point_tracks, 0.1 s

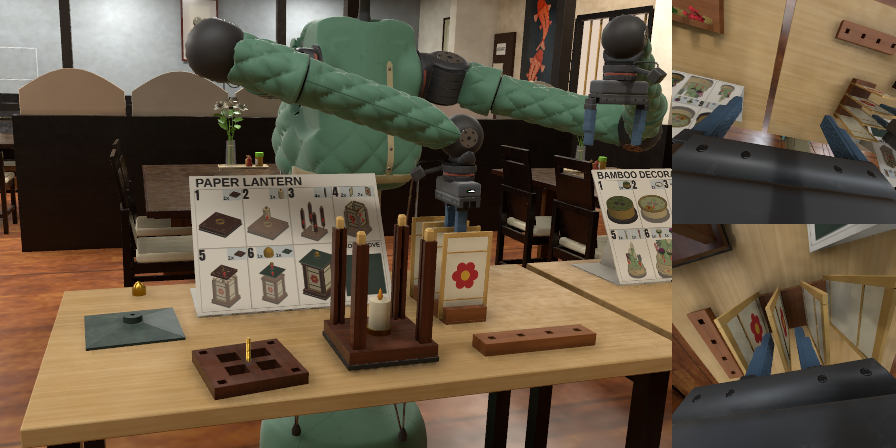R 245 28 1374, -2 98 22, -29 -21 93, 30. L 583 -178 1402, -3 98 21, -95 4 -30, 110. Base. Camera 473, 3 -98 -21
0: (457.2, 179.0, 1.348)
1: (459.2, 239.5, 1.350)
2: (448.2, 233.8, 1.397)
10: (618.6, 80.2, 1.376)
11: (585.8, 138.5, 1.382)
12: (637.2, 138.4, 1.421)
base: (0.000, 0.000, 0.000)

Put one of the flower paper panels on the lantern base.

0: (456.5, 183.6, 1.351)
1: (458.6, 244.0, 1.353)
2: (447.7, 238.2, 1.400)
10: (618.5, 80.1, 1.376)
11: (585.8, 138.4, 1.383)
12: (637.2, 138.4, 1.421)
